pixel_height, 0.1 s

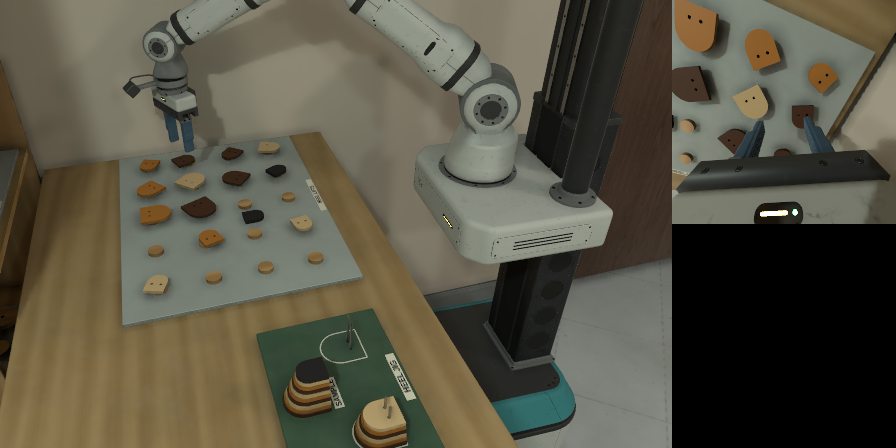R -347 620 1191, 0 100 -1, -67 1 74, 56. Base. Camera 709, 0 58 81, 100 0 0

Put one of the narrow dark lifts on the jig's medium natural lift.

R177144066501505500500 B500500500
